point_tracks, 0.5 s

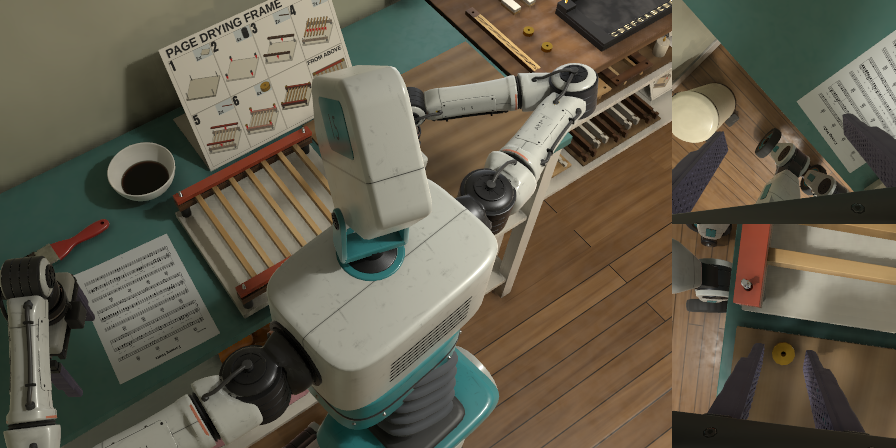R 109 -63 1688, -12 62 77, -56 -69 46, 44. L -437 219 1328, 2 54 84, -2 -84 55, 128. Base. Camera 1438, -2 -55 -84
0: (395.5, 156.1, 1.595)
1: (394.1, 204.1, 1.673)
2: (376.7, 184.3, 1.703)
10: (56.8, 320.5, 1.227)
11: (85.6, 312.3, 1.368)
12: (72.1, 392.9, 1.288)
base: (0.000, 0.000, 0.000)

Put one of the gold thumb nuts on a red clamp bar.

0: (395.0, 165.6, 1.622)
1: (393.5, 212.4, 1.700)
2: (376.4, 192.8, 1.729)
10: (56.9, 320.4, 1.227)
11: (85.7, 312.3, 1.368)
12: (72.3, 392.8, 1.288)
